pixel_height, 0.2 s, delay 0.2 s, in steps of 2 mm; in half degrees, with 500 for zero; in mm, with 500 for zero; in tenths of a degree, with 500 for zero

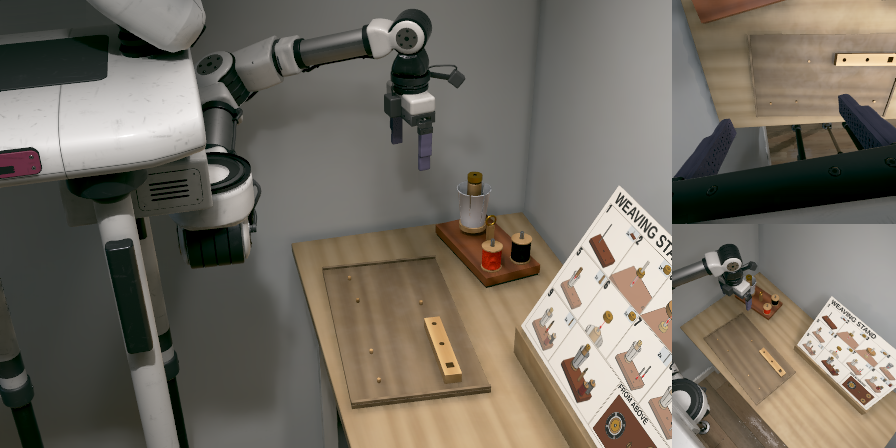R 110 705 1452, 0 100 0, 35 0 -94, 110. Base. Camera 1857, -2 51 86, 100 4 0

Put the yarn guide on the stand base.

R408140585
